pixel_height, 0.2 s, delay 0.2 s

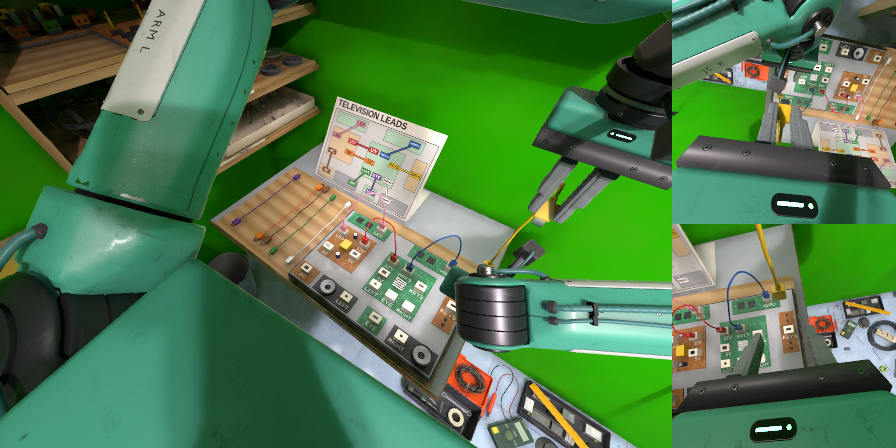R 262 466 231, 40 77 51, 79 0 -61, 55. L 260 234 225, 0 100 0, -78 0 62, 17. Base. Head 32 50. Camera 707, 0 77 64, 100 0 0

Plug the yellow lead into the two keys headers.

R474288242 L548205473500500500483 B500500500 E500500
